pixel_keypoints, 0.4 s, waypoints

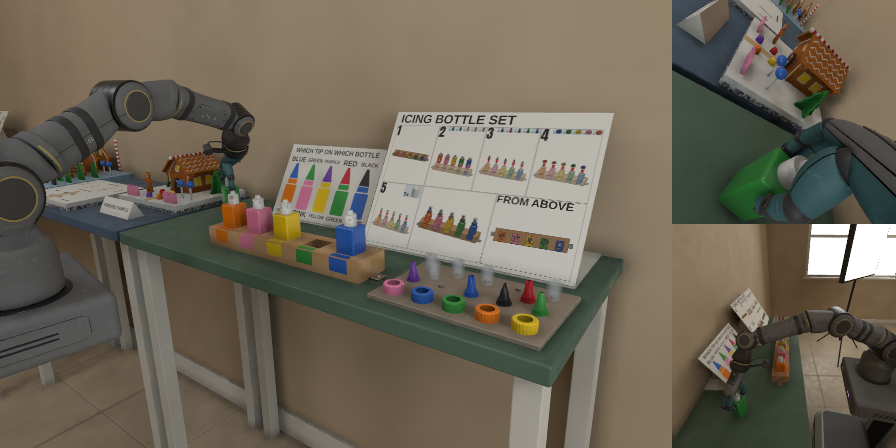R -280 -88 1284, 4 96 28, -42 -24 88, 34, tips 13 15 104, 18 61 105, 4 62 105. Base. Camera 329, -4 -96 -28

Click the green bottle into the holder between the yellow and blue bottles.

R385356458391430463390425455t503530491i499480494m500489497 B500500500
